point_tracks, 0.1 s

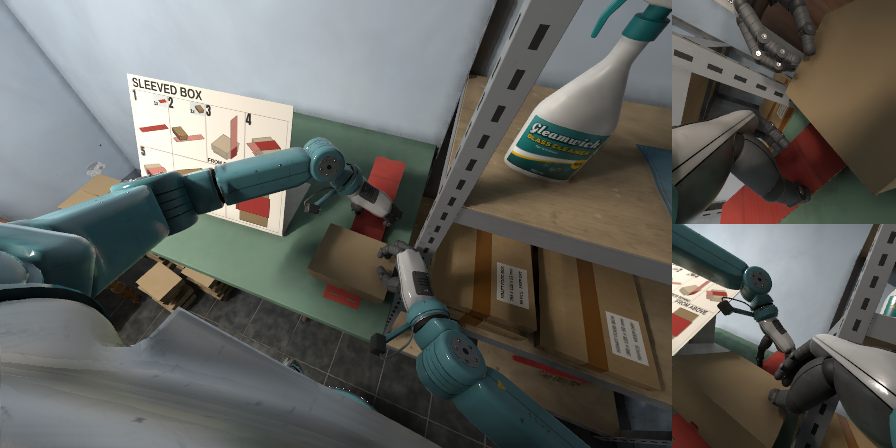R 96 79 550, -33 -3 94, 20 -98 4, 14, tips 15 32 124, 21 61 125, 4 62 125. L 94 -18 664, 14 29 95, -92 -31 23, 61, tips 15 -4 124, 21 -79 125, 4 -81 125. Base. Head 25 54. Camera 565, 0 -59 -81
0: (419.2, 274.2, 0.437)
1: (380.6, 270.1, 0.550)
2: (383.9, 253.4, 0.551)
3: (0.015, 0.032, 0.124)
4: (0.021, 0.061, 0.125)
5: (0.004, 0.062, 0.125)
10: (373.0, 197.1, 0.550)
11: (357.6, 210.8, 0.673)
12: (389.1, 220.7, 0.654)
13: (0.015, -0.004, 0.124)
14: (0.021, -0.079, 0.125)
15: (0.004, -0.081, 0.125)
base: (0.000, 0.000, 0.000)
head: (0.438, 0.941)

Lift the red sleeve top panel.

0: (418.6, 275.7, 0.440)
1: (379.9, 275.6, 0.553)
2: (384.5, 251.5, 0.555)
3: (0.010, 0.016, 0.127)
10: (370.0, 201.5, 0.539)
11: (359.9, 210.8, 0.663)
12: (385.8, 219.1, 0.648)
13: (0.015, -0.022, 0.124)
14: (0.021, -0.067, 0.123)
15: (0.004, -0.075, 0.124)
